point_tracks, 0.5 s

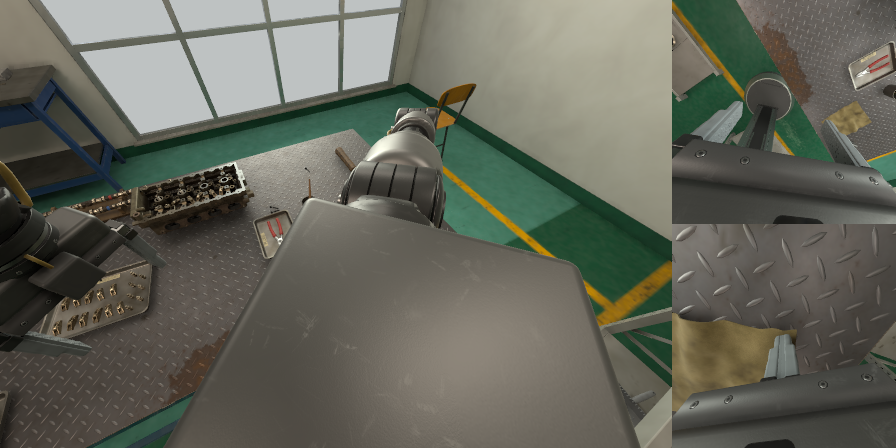R 212 125 931, 1 61 80, 87 39 -31, 0. L -288 99 299, 0 61 79, 32 -75 58, 110. Camera 831, 0 -61 -79
0: (392.1, 237.2, 0.835)
1: (384.2, 252.3, 0.934)
2: (388.7, 254.4, 0.927)
10: (17.1, 252.2, 0.204)
11: (156.3, 256.8, 0.337)
12: (69.3, 350.7, 0.262)

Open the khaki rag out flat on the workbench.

0: (381.5, 220.6, 0.832)
1: (370.8, 234.4, 0.940)
2: (382.6, 242.8, 0.916)
10: (16.3, 252.2, 0.204)
11: (155.9, 256.8, 0.337)
12: (68.8, 350.8, 0.262)
